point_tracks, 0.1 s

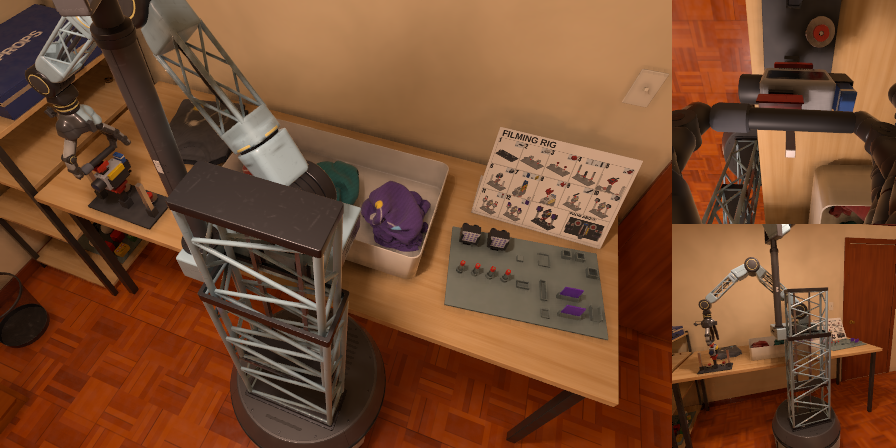R -729 -205 1328, -1 62 78, 41 -71 57, 119, tips 0 -74 176, 30 95 176, 0 69 179, -30 97 176. Base. Camera 1181, 0 -61 -79
0: (77.4, 124.1, 1.234)
1: (77.9, 170.4, 1.288)
2: (111.2, 141.9, 1.368)
3: (0.000, -0.074, 0.176)
4: (0.030, 0.095, 0.176)
5: (0.000, 0.069, 0.179)
6: (-0.030, 0.097, 0.176)
base: (0.000, 0.000, 0.000)

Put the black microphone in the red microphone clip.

0: (78.3, 125.0, 1.237)
1: (80.7, 169.5, 1.295)
2: (110.3, 144.1, 1.366)
3: (0.000, -0.059, 0.178)
5: (0.000, 0.046, 0.179)
